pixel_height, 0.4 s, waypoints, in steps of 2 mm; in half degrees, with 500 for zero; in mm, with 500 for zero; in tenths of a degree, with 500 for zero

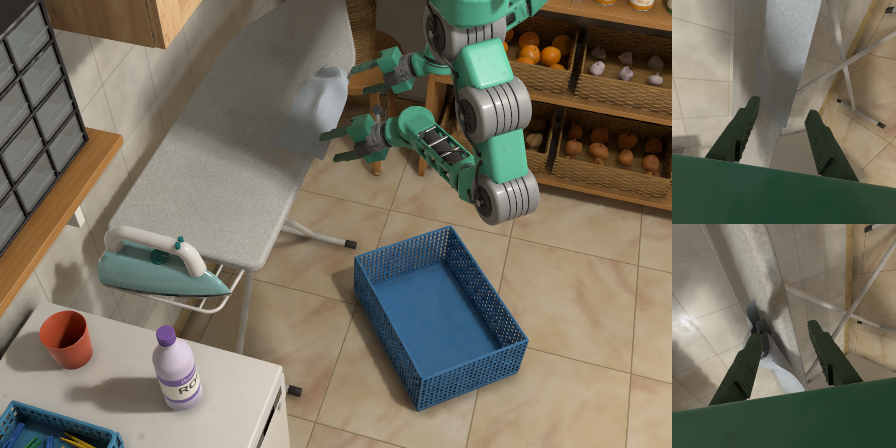R 60 1328 1657, -83 50 25, 48 87 -14, 60. L -19 1329 1399, -83 50 26, 48 87 -15, 60. Base. Camera 2218, 0 76 65, 100 0 0

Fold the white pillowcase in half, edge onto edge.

R361070456496501487521 L328147445500500500500 B500500500
